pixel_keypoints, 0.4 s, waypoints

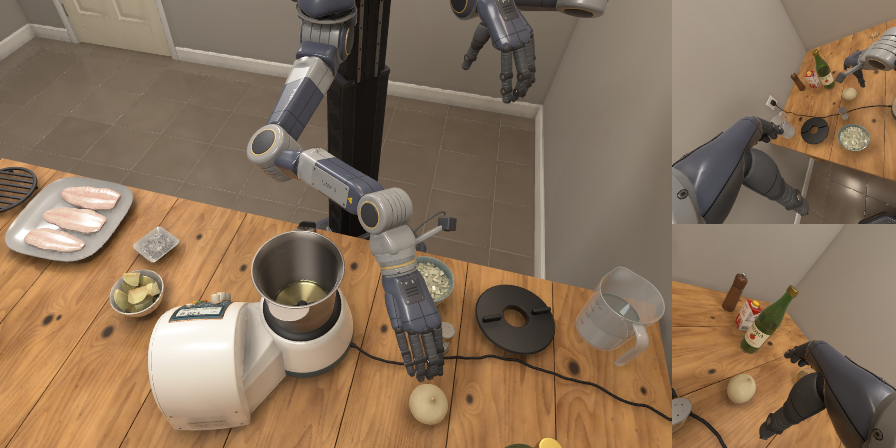R 142 201 772, 6 78 63, 32 58 -75, 96, tips 15 -12 123, 21 106 124, 4 106 125, -13 107 122, -28 104 102. L 276 -264 825, 0 64 77, -49 -67 56, 96, tips 15 12 123, 21 -106 124, 4 -106 125, -13 -107 122, -28 -104 102. Camera 926, 0 -64 -77

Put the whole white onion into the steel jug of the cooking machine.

R602681574585707560614787562t500500500i500500500m500500500r500500500 L668186500629261500672308500
